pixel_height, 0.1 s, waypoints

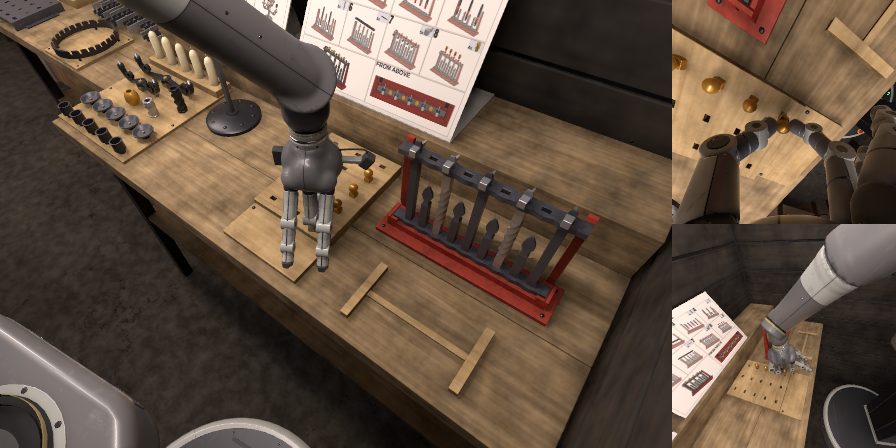R -68 601 496, 0 100 -4, -18 -4 -98, 13, tips 0 -21 175, 30 115 165, 0 16 178, -30 117 164. Base. Camera 668, -5 79 62, 100 6 0

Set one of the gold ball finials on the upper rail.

R315196115500500500487t500510496i500490507m500484494r500489507 B500500500
